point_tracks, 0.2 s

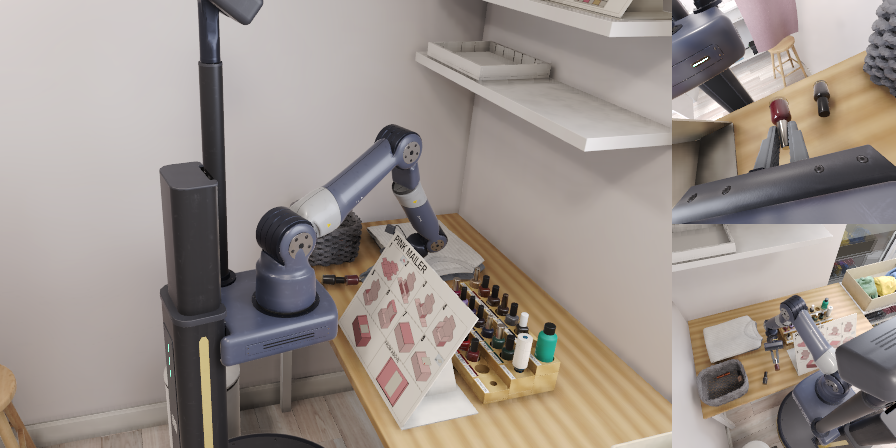R 83 155 1912, -84 53 12, -14 -42 90, 15. Base. Camera 1034, 4 -90 -44
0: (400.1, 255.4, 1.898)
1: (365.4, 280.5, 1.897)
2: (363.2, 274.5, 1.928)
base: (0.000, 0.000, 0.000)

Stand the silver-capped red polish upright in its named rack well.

0: (411.4, 246.8, 1.878)
1: (378.4, 274.8, 1.883)
2: (376.8, 270.2, 1.911)
